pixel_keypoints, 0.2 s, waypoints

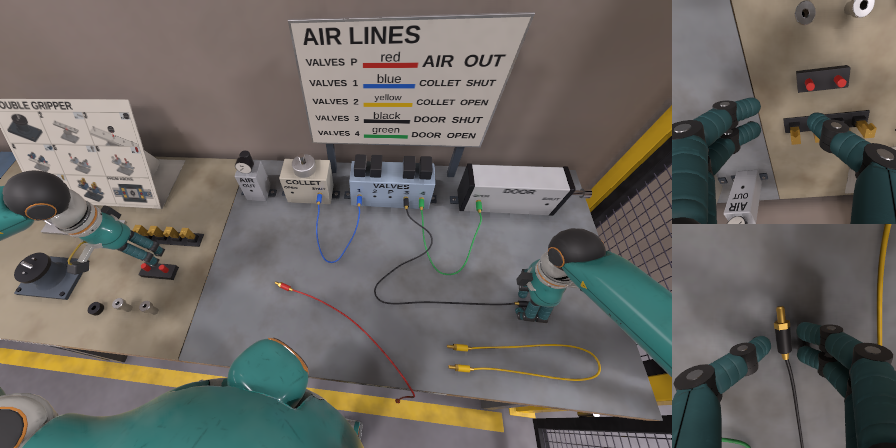R 411 170 696, 15 54 83, -16 84 -52, 22, tips 0 -20 145, 12 19 146, -12 19 147. L -408 62 673, 11 44 89, -95 -20 22, 40, tips 0 29 145, 12 -28 147, -12 -28 146. Base. Camera 732, -8 -53 -85

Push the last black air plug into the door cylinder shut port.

R707583505684604502687628507t500500500i500500500m500500500 L264506500296538499318546501t500500500i500499500m500500500 B500500500
